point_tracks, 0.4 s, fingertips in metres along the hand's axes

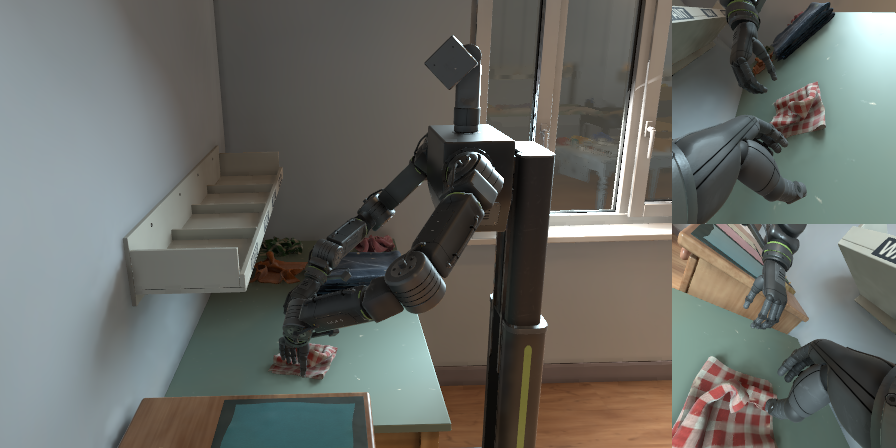R -90 265 1607, -9 98 18, -62 9 -78, 32, tips 13 17 105, 18 61 105, 3 62 105, -11 62 102, -23 64 92. L -87 346 1448, 2 95 31, 26 29 -92, 50, tips 13 -8 105, 17 -71 105, 3 -71 105, -10 -71 102, -23 -72 92. Base. Camera 867, -2 -95 -31
0: (305.5, 278.1, 1.586)
1: (308.2, 318.7, 1.628)
2: (295.4, 322.8, 1.587)
3 thumb: (0.013, 0.017, 0.105)
4 index: (0.018, 0.061, 0.105)
5 middle: (0.003, 0.062, 0.105)
6 ring: (-0.011, 0.062, 0.102)
7 little: (-0.023, 0.064, 0.092)
10: (297.3, 320.4, 1.411)
11: (302.4, 372.1, 1.416)
12: (296.6, 357.5, 1.481)
13 thumb: (0.013, -0.008, 0.105)
14 index: (0.017, -0.071, 0.105)
15 middle: (0.003, -0.071, 0.105)
16 ring: (-0.010, -0.071, 0.102)
17 little: (-0.023, -0.072, 0.092)
base: (0.000, 0.000, 0.000)

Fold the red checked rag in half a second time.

0: (311.6, 275.3, 1.621)
1: (310.8, 316.6, 1.654)
2: (295.2, 317.0, 1.623)
7 little: (-0.023, 0.063, 0.092)
10: (297.3, 320.4, 1.412)
11: (302.3, 372.2, 1.416)
12: (296.6, 357.6, 1.480)
13 thumb: (0.013, -0.009, 0.105)
14 index: (0.017, -0.071, 0.106)
